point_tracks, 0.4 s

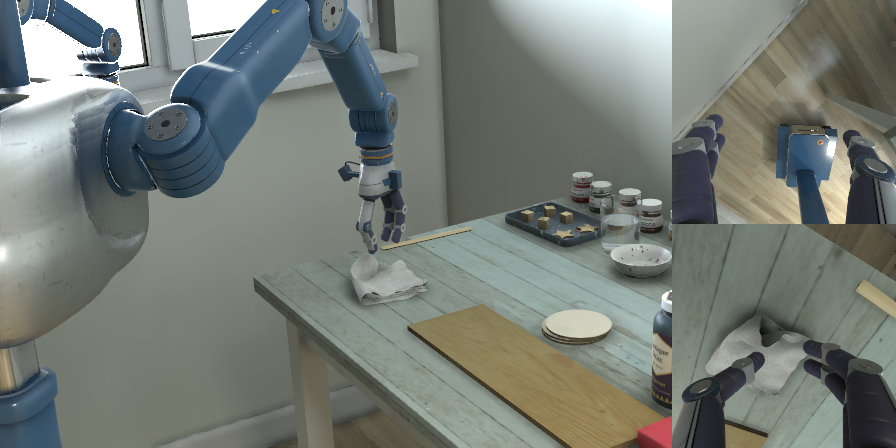R 82 27 1919, 7 94 34, 57 -32 76, 42, tips 0 -30 145, 12 29 147, -12 29 146. L -439 -123 2117, 7 94 34, 95 4 -32, 126, tips 0 75 145, 12 -74 147, -12 -74 147. Camera 759, -8 -94 -34
0: (376.5, 174.8, 1.878)
1: (371.3, 243.9, 1.895)
2: (389.7, 232.4, 1.943)
3: (0.000, -0.030, 0.145)
4: (0.012, 0.029, 0.147)
5: (-0.012, 0.029, 0.146)
10: (105.7, 102.3, 2.076)
11: (147.2, 161.9, 2.094)
12: (82.6, 160.3, 2.140)
13: (0.000, 0.075, 0.145)
14: (0.012, -0.074, 0.147)
15: (-0.012, -0.074, 0.147)

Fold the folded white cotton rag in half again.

0: (379.9, 172.5, 1.887)
1: (370.1, 239.8, 1.914)
2: (398.2, 231.2, 1.943)
10: (105.7, 102.3, 2.076)
11: (147.2, 161.9, 2.094)
12: (82.7, 160.3, 2.140)
